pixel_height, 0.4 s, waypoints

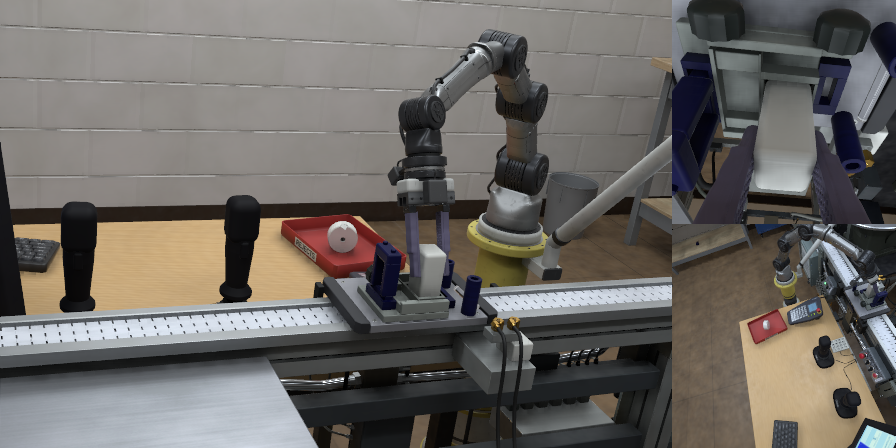R 214 573 1314, 15 90 -40, 93 0 36, 38. Camera 842, 4 37 93, 99 -12 0

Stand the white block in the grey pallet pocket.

R428269267500500500462
